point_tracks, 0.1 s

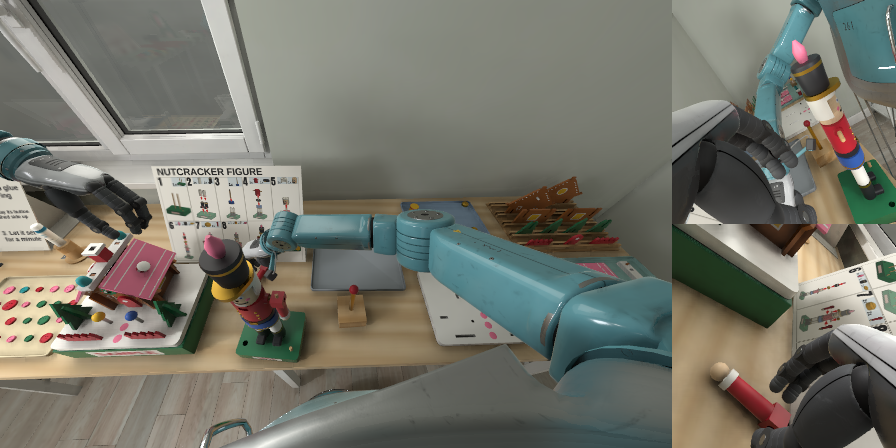R -212 129 648, 0 67 75, -94 -26 24, 35, tips 15 22 124, 23 71 125, 6 72 125. L -364 7 385, 28 79 54, -96 26 12, 36, tips 15 -21 124, 24 -72 125, 7 -72 125. Base. Head -16 48. Camera 624, 0 -67 -74
0: (250.0, 242.7, 0.559)
1: (270.1, 270.5, 0.642)
2: (253.9, 264.7, 0.655)
3: (0.015, 0.022, 0.124)
4: (0.023, 0.071, 0.125)
5: (0.006, 0.072, 0.125)
10: (56.2, 161.6, 0.319)
11: (109.4, 231.5, 0.388)
12: (137.0, 223.1, 0.382)
13: (0.015, -0.021, 0.124)
14: (0.024, -0.072, 0.125)
15: (0.007, -0.072, 0.125)
base: (0.000, 0.000, 0.000)
head: (-0.279, 0.839)

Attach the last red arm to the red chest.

0: (242.6, 249.1, 0.562)
1: (263.4, 276.2, 0.645)
2: (247.4, 269.9, 0.658)
3: (0.015, 0.021, 0.124)
10: (55.7, 161.8, 0.319)
11: (109.1, 231.6, 0.388)
12: (136.6, 223.3, 0.381)
14: (0.023, -0.072, 0.125)
15: (0.006, -0.072, 0.125)
